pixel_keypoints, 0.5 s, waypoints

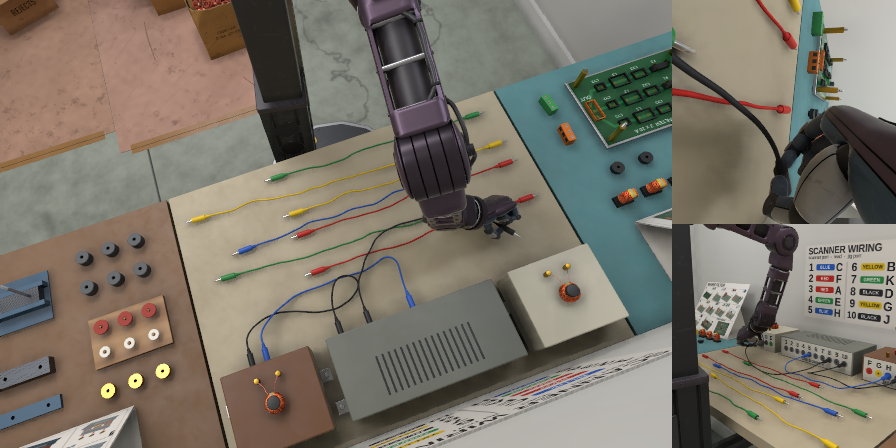R 351 10 972, 60 62 50, 58 -77 26, 2, tips 14 27 90, 16 48 91, 5 36 57, -8 35 51, -18 34 46. Base. Camera 965, -5 -36 -93

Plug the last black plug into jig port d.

R653444503667518498672510495t500502499i500497499m500500500r500500500l500500500 B500500500
